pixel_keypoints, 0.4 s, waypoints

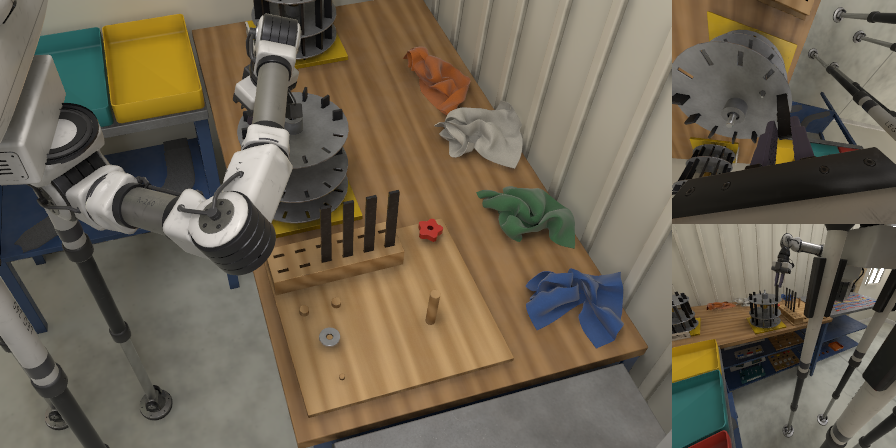R -144 -199 1307, -23 43 87, -69 56 -46, 19. Base. Camera 1987, 0 -64 -77

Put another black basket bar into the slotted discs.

R433302520429353516418365519 B499500500
